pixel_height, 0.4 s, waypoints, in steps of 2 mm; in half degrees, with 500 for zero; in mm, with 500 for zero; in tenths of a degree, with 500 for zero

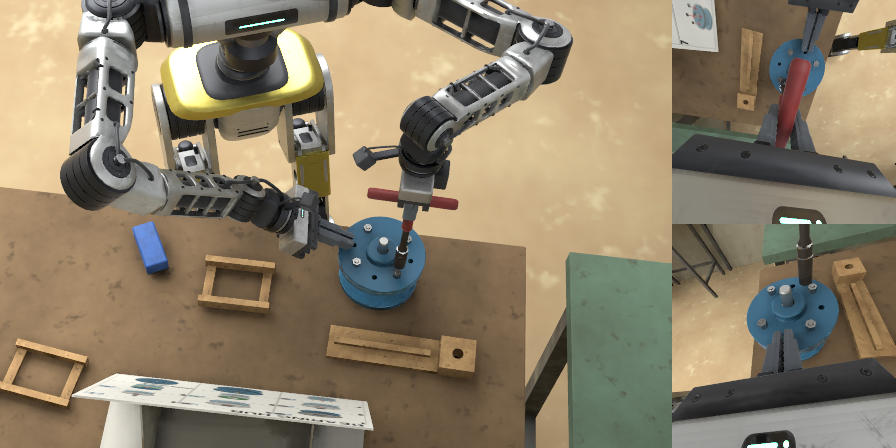R 104 1571 960, 84 55 -1, -1 -1 -100, 3. L 194 1386 912, 0 100 0, 14 0 99, 17. Base. Camera 2466, 5 84 53, 100 -6 0

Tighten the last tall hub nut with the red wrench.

R343241445501500502503 L411186542501482500483 B500500500
